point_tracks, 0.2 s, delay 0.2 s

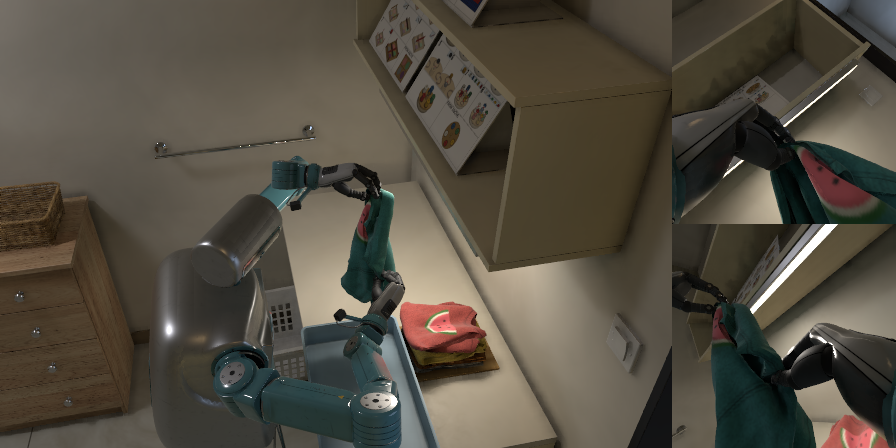R 115 124 1531, -13 -53 84, 84 -51 -19, 0, tips 13 38 126, 18 49 125, 5 49 126. L 89 -70 1496, 80 54 27, -58 60 55, 2, tips 13 -39 123, 22 -54 125, 5 -57 124. Base. Camera 1378, -3 -80 -60
0: (390.9, 303.3, 1.430)
1: (377.6, 274.6, 1.532)
2: (384.4, 270.6, 1.529)
3: (0.013, 0.038, 0.126)
4: (0.018, 0.049, 0.125)
5: (0.005, 0.049, 0.126)
10: (332.1, 166.8, 1.464)
11: (368.8, 197.2, 1.502)
12: (374.3, 191.7, 1.490)
13: (0.013, -0.039, 0.123)
14: (0.022, -0.054, 0.125)
15: (0.005, -0.057, 0.124)
base: (0.000, 0.000, 0.000)

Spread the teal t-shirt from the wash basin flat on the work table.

0: (393.2, 301.8, 1.417)
1: (379.5, 274.7, 1.522)
2: (385.5, 269.7, 1.516)
3: (0.017, 0.061, 0.117)
4: (0.020, 0.037, 0.120)
5: (0.005, 0.043, 0.122)
10: (331.5, 165.9, 1.465)
11: (368.4, 196.0, 1.503)
12: (373.5, 190.9, 1.492)
13: (0.016, -0.053, 0.118)
14: (0.021, -0.046, 0.121)
15: (0.005, -0.053, 0.123)
